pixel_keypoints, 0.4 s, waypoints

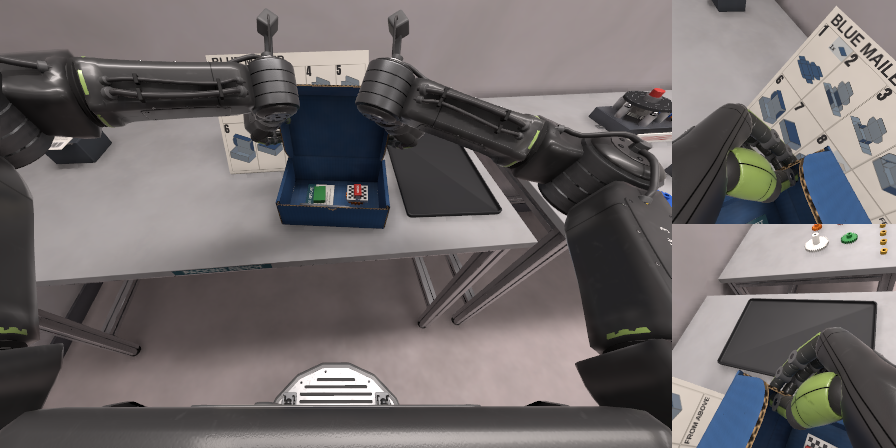R 120 -222 542, -25 -19 95, 96 6 26, 0, tips 15 37 124, 21 51 124, 4 52 125, -12 51 122, -27 49 109. L -121 -233 551, 33 -16 93, 94 3 -33, 0, tips 15 -38 125, 20 -51 126, 5 -53 124, -12 -53 121, -28 -49 109. Base. Head 0 52. Camera 1313, 0 -61 -79

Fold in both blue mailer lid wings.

R583341504547353498557355501t501519493i500496498m501492496r500496499l500500500 L411335505451350499443351500t501479492i499510496m500507497r500501500l501501500 B500500500
